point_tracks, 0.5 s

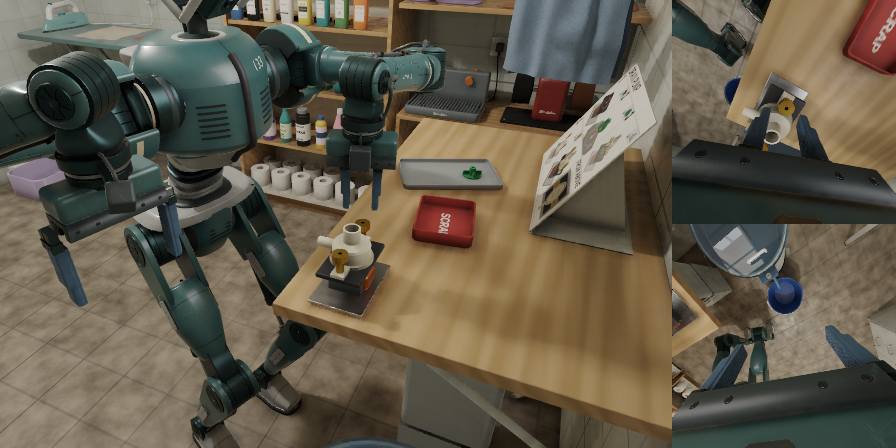R -243 51 562, 0 84 54, -65 41 -64, 110. L 42 -39 823, 0 84 54, 99 7 -12, 38. Base. Camera 560, 0 -84 -54
0: (100.0, 174.6, 0.497)
1: (175.5, 242.2, 0.604)
2: (71.9, 294.6, 0.521)
10: (361.5, 134.1, 0.758)
11: (376.7, 201.0, 0.820)
12: (343.0, 198.9, 0.826)
base: (0.000, 0.000, 0.000)

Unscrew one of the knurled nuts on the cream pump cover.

0: (100.1, 174.3, 0.497)
1: (175.6, 241.9, 0.604)
2: (72.1, 294.3, 0.521)
10: (361.2, 139.4, 0.759)
11: (376.5, 206.1, 0.820)
12: (343.0, 203.6, 0.828)
